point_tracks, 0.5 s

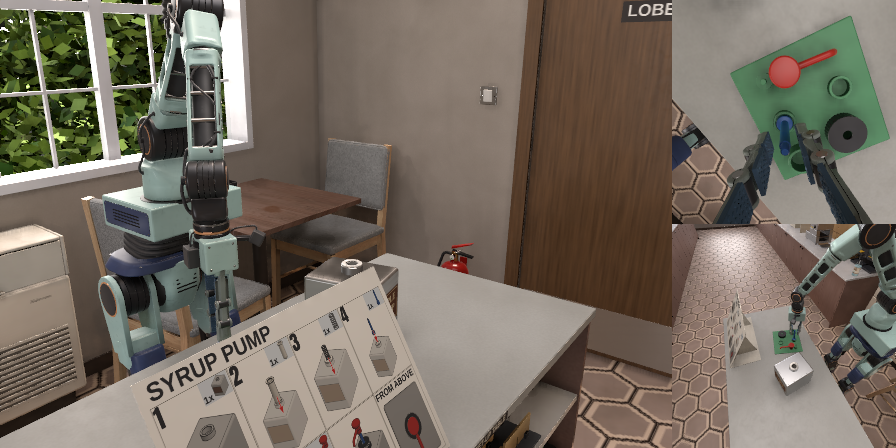R -218 190 1062, 2 95 30, 50 26 -83, 30. Camera 598, -1 -95 -30
0: (213.8, 264.6, 1.025)
1: (214.6, 318.8, 1.082)
2: (223.4, 329.5, 1.041)

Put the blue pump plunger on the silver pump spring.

0: (213.8, 264.9, 1.024)
1: (216.5, 321.5, 1.072)
2: (221.4, 327.4, 1.049)
